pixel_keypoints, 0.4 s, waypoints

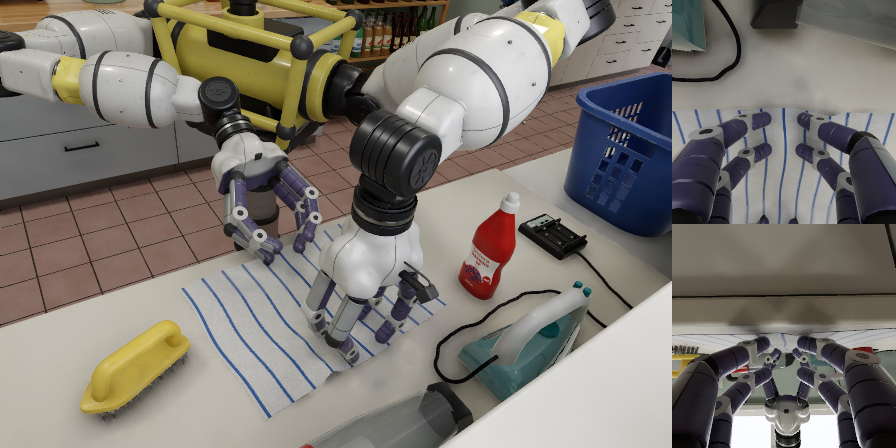R -96 36 890, 44 86 -25, 82 -27 50, 44, tips 29 -35 235, 29 35 234, -29 35 234, -29 -34 235. L 34 176 768, -11 78 62, -78 32 -54, 41, tips 29 33 235, 29 -33 234, -29 -34 234, -29 33 234. Camera 630, 11 -78 -61

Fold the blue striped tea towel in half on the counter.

R425450501440534509459524496t500513500i500488500m500487500r500514500 L530583504510666512528651495t500488500i500513500m500513500r500488500
